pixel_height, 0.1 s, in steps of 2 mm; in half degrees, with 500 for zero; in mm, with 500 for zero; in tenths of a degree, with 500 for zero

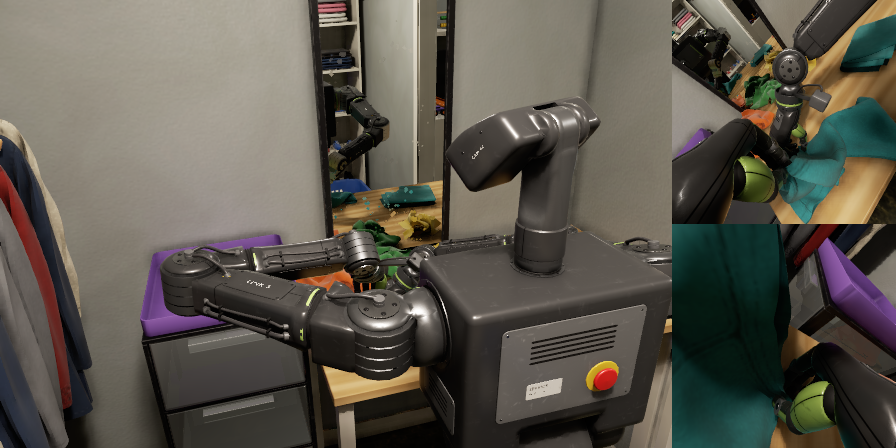R 62 764 1078, -6 100 0, -100 -6 -1, 1, tips 16 42 122, 21 57 124, 4 59 124, -12 54 122, -28 56 109. L 55 602 943, 2 100 8, -20 9 -98, 0, tips 9 -52 120, 19 -57 126, 3 -59 127, -12 -50 122, -27 -51 109. Base. Camera 1580, -2 40 92, 100 6 0

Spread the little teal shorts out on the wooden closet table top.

R383321417500508502499t500507497i500495498m500496499r500500500l500500500 L377300493501500500500t510479489i501521491m502513494r500500500l500500500 B500500500
